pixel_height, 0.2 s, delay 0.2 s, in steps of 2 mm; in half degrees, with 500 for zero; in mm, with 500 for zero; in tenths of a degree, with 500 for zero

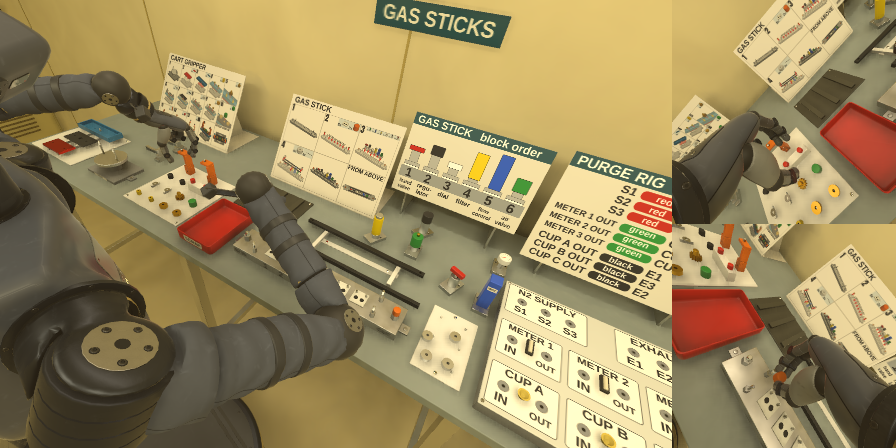R -142 580 627, 0 100 0, 3 0 100, 10, tips 15 35 124, 23 60 125, 6 59 125, -10 42 56, -22 42 51. L -395 486 800, -1 100 0, -71 -1 -71, 43, tips 15 -18 125, 23 -76 126, 6 -75 125, -10 -40 66, -21 -39 59. Base. Camera 1520, 5 66 75, 100 -8 0

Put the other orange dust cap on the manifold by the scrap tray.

R245224461501498500490t500510497i500496499m500495497r500499500l501500500 L180154517t499499500i500500500l500500500 B500500500
